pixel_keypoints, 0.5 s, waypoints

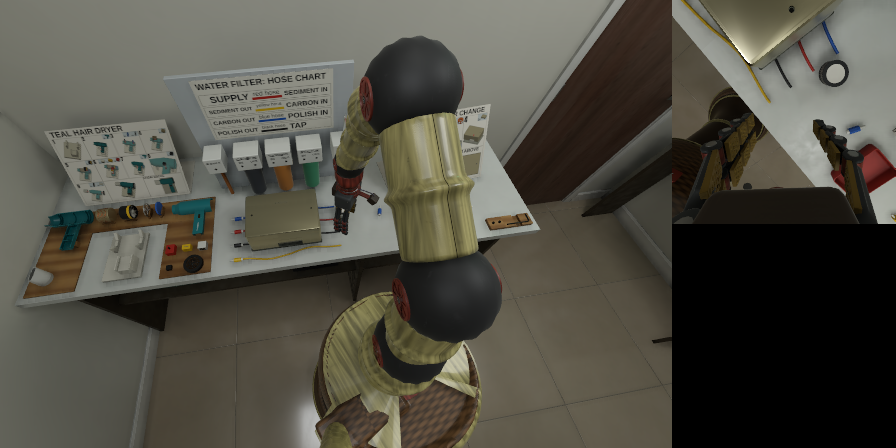R 37 -18 977, 1 51 86, 42 -79 46, 79. Head -32 59. Camera 987, 0 -51 -86

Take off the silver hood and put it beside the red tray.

R464495455467528489468483461
